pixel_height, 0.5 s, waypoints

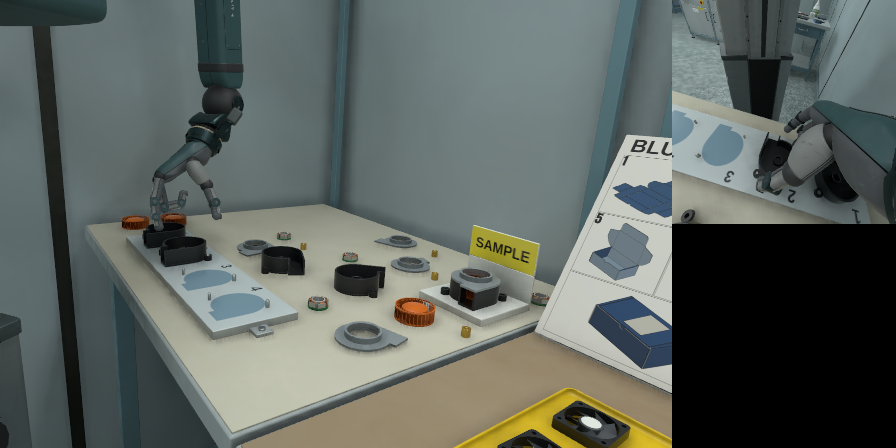R -243 202 796, 31 88 -35, -88 13 -45, 56, tips 15 -1 124, 15 95 125, 6 44 74. Base. Camera 286, 1 24 97, 100 -5 0

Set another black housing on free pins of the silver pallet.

R210202114508570458501t499500500i499500500m500500500 B500500500
